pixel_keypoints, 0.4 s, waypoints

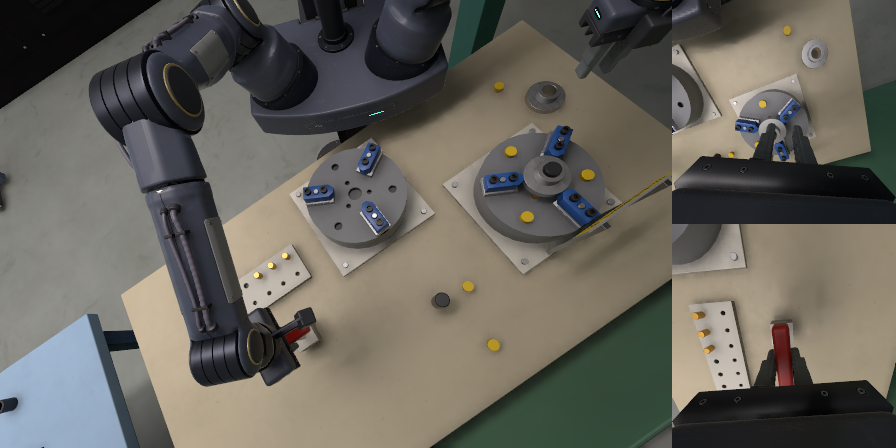R -91 223 602, 19 28 94, 54 77 -34, 20. L 409 -249 495, 18 29 94, 97 -18 -13, 24. Base. Camera 763, -19 -29 -94

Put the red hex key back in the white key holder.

R427679510450665503455679514 L815153502 B500500500
